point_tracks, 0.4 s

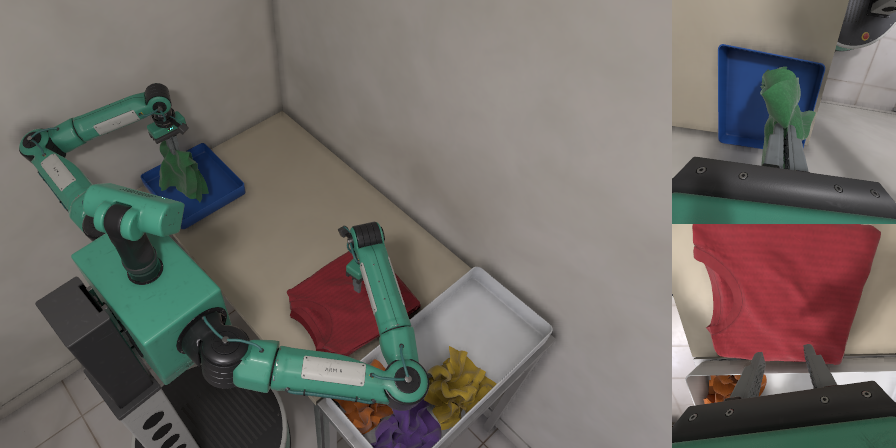R 80 161 1564, 1 61 79, 65 -61 46, 50. L -527 -243 1807, 0 61 79, -77 51 -39, 3. Base. Camera 1543, 0 -61 -79
0: (364.6, 256.1, 1.469)
1: (355.4, 288.4, 1.547)
2: (370.9, 272.1, 1.580)
10: (164.5, 120.5, 1.713)
11: (170.4, 150.1, 1.803)
12: (176.7, 146.9, 1.812)
base: (0.000, 0.000, 0.000)

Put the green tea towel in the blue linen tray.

0: (364.6, 256.2, 1.469)
1: (355.4, 288.4, 1.547)
2: (370.9, 272.1, 1.580)
10: (173.7, 129.7, 1.674)
11: (179.6, 159.2, 1.764)
12: (185.1, 156.4, 1.772)
